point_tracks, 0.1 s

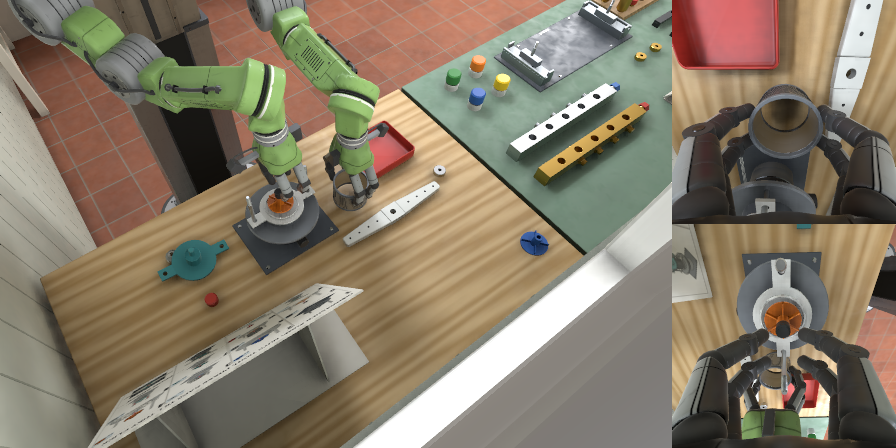R -99 -81 919, 6 47 88, -58 -70 42, 31, tips 19 -24 146, 18 24 146, -18 24 146, -18 -24 146. L 31 -89 1032, 0 51 86, 58 70 -42, 67, tips 19 44 147, 18 -40 146, -18 -39 146, -18 42 147. Base. Camera 901, 0 -52 -85
0: (273.7, 143.9, 0.814)
1: (291.7, 190.6, 0.909)
2: (277.7, 173.3, 0.930)
3: (0.019, -0.024, 0.146)
4: (0.018, 0.024, 0.146)
5: (-0.018, 0.024, 0.146)
6: (-0.018, -0.024, 0.146)
10: (350.6, 147.4, 0.930)
11: (361.0, 196.2, 1.014)
12: (337.6, 170.0, 1.051)
13: (0.019, 0.044, 0.147)
14: (0.018, -0.040, 0.146)
15: (-0.018, -0.039, 0.146)
16: (-0.018, 0.042, 0.147)
base: (0.000, 0.000, 0.000)

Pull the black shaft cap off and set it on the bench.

0: (273.9, 148.8, 0.825)
1: (292.2, 194.6, 0.919)
2: (278.3, 177.4, 0.941)
10: (349.3, 152.2, 0.942)
11: (357.9, 197.9, 1.029)
12: (338.6, 176.3, 1.060)
13: (0.018, 0.034, 0.146)
14: (0.018, -0.020, 0.143)
15: (-0.018, -0.021, 0.143)
16: (-0.018, 0.019, 0.143)
